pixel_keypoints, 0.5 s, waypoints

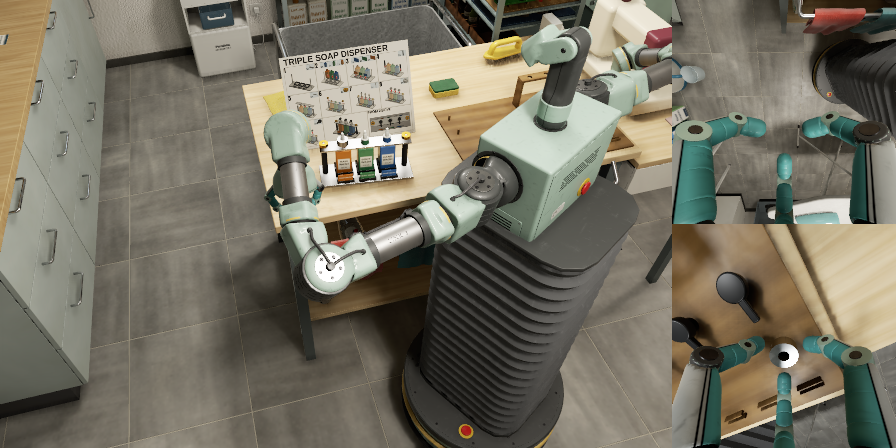R 884 -339 1883, 4 67 74, 67 53 -52, 51, tips 0 -33 147, 29 16 147, -29 17 146. L -82 -17 1260, 4 67 74, 73 -53 44, 44, tips 0 30 132, 26 -15 133, -26 -15 133. Base. Camera 1231, -4 -67 -74

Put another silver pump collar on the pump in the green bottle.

R775303502756342500771353505t500512500i490494500m510494500 L457428500472477499452497501t500500500i500500500m500500500 B500500500
